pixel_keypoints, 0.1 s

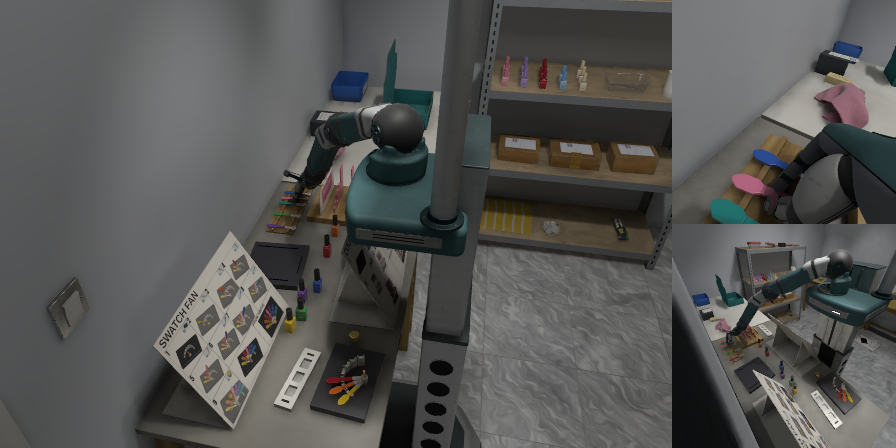R -155 -99 2090, -44 70 56, 17 -55 82, 0, tips 15 37 124, 16 57 125, 6 44 67. Base. Camera 1193, -3 -80 -60

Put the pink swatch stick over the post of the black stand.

R471423499457461497459455501t502513495i502487495m500500498 B500500500
